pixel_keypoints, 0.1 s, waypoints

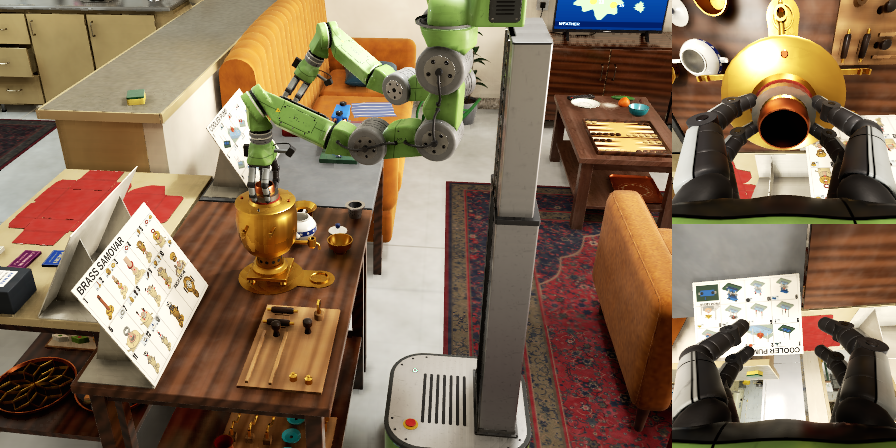R -149 -415 2290, -49 71 51, -20 48 -86, 76, tips 18 -46 147, 18 46 147, -18 46 147, -18 -46 147. L -193 -88 1870, 2 87 49, -18 48 -86, 58, tips 18 37 146, 18 -37 146, -18 -37 146, -18 37 146. Base. Camera 1111, -2 -87 -49

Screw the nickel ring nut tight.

R471269500458306498451319502t500499500i500501500m500501500r500500500 L426390499425461498432440501t500503500i500497500m500496500r500503500 B500500500
